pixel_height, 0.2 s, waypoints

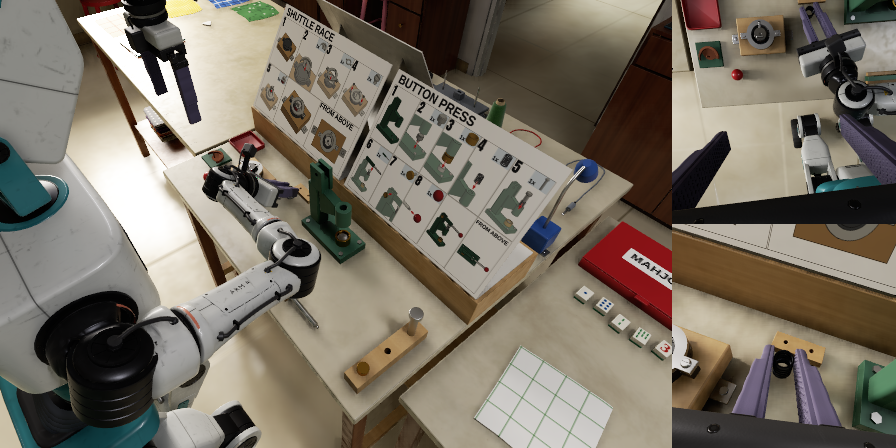R -125 795 819, 48 64 60, 78 0 -62, 23. L -325 490 761, 0 100 0, 67 0 -74, 128. Base. Camera 833, 0 75 66, 100 0 0

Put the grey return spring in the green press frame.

R285185059500500500496 L176101343 B500500500
